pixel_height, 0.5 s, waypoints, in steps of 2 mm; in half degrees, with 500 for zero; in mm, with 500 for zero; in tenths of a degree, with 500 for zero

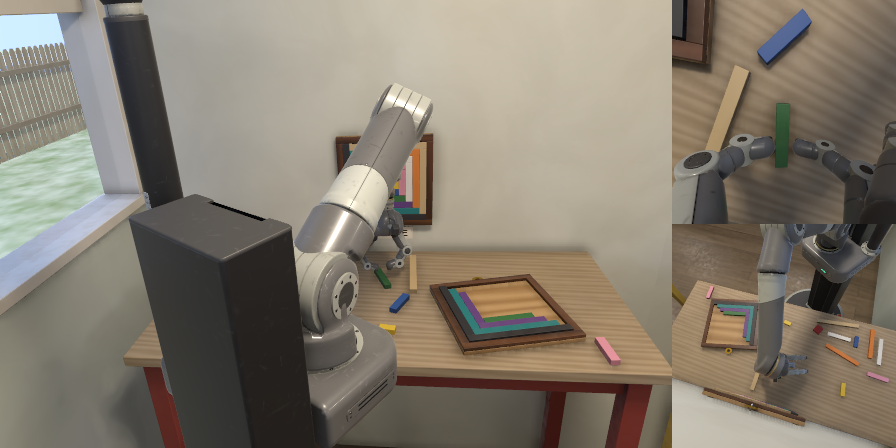R 86 685 1239, -5 99 -16, -97 -8 -21, 21, tips 0 -24 158, 30 125 156, 0 21 160, -30 125 157. Base. Camera 1573, -3 40 92, 100 6 0

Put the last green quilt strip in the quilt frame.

R381269441501498501501t500500500i500500500m500500500r500501500 B500500500
